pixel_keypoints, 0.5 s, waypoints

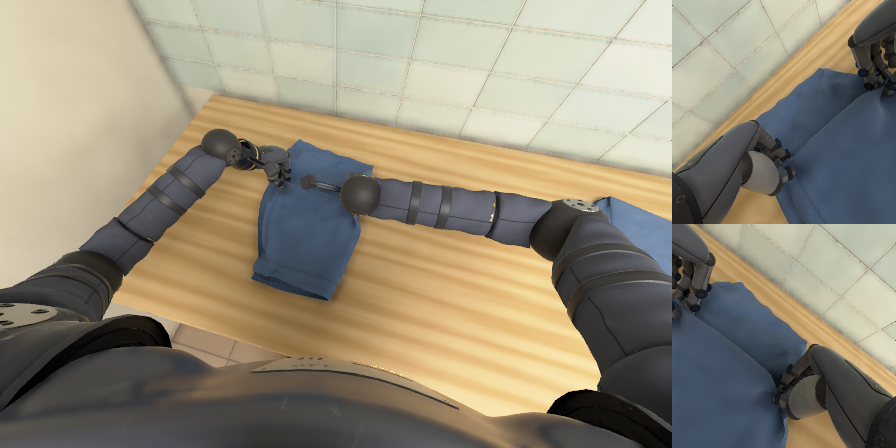R 37 -51 706, -8 47 88, 24 -85 48, 1, tips 16 33 125, 21 49 125, 2 49 125, -12 46 121, -28 49 109. L -141 -114 736, 7 53 84, -52 74 -42, 0, tips 16 -36 124, 21 -50 125, 5 -52 125, -13 -50 121, -30 -55 111. Base. Head 9 60. Camera 1414, 0 -50 -87

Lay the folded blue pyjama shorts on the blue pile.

R520426503513473505514467500t504540481i497478489m503491495r500501500l500500500 L430379501433447482452417519t499529500i500464500m499466500r500463500l502468498 B500500500
